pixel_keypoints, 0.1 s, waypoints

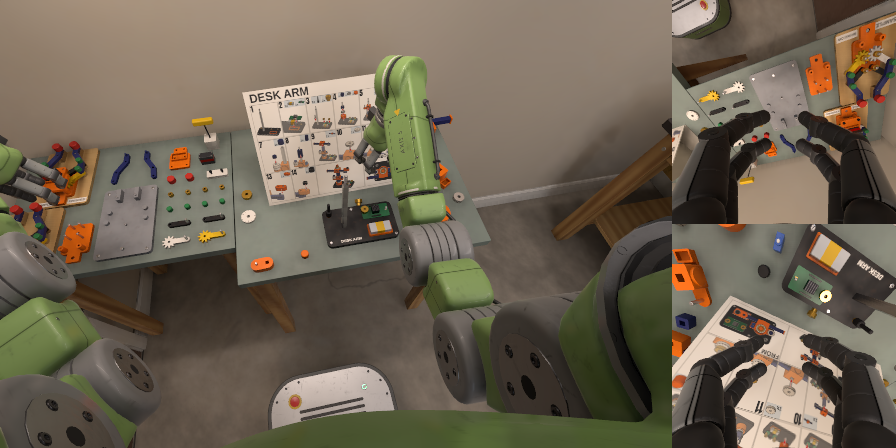R 102 -165 811, -5 35 94, -77 58 -26, 43, tips 18 -29 147, 18 29 146, -18 29 147, -18 -29 147. L -579 -66 646, 2 34 94, -99 -14 8, 30, tips 18 23 147, 18 -23 146, -18 -22 146, -18 23 147. Base. Camera 778, 0 -49 -87

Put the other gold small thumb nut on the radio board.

R545365513548397512525417513t500500500i500501500m500500500r500499500 L148401501197445501223451501t500500500i500499500m500500500r500500500 B500500500
